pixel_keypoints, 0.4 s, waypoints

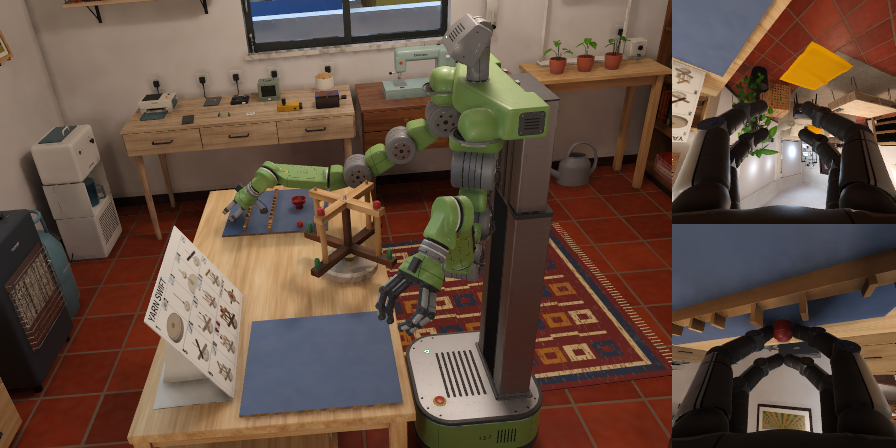R -392 -38 2134, -64 53 56, -31 49 -81, 16, tips 18 -17 146, 18 16 146, -18 6 143, -18 -8 143. L 127 202 1195, -47 88 -7, 69 32 -65, 37, tips 18 26 146, 18 -26 147, -18 -26 146, -18 26 146. Base. Camera 1032, -7 -87 -50

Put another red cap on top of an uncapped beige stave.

R411445492394470490392475495t500507498i500490496m500499499r500502499 L586566500570651500549634500t500499500i500500500m500500500r500500500 B500500500
